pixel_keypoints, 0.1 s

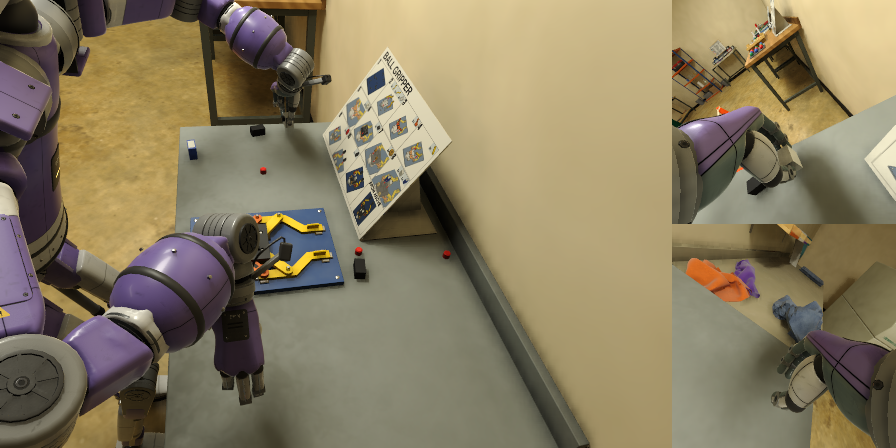R -131 229 673, -10 71 70, 22 70 -68, 28, tips 15 25 124, 24 68 125, 6 69 125, -10 40 66. L -136 -302 1258, -10 71 70, 34 68 -65, 22, tips 15 -28 124, 23 -65 125, 7 -65 125, -10 -43 56. Base. Camera 1575, 10 -71 -70

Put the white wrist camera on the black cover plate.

R410661499t500500500i500499500m500500500r500500500 L452280494452343498450335491t502476491i498512496m499511495r500500500
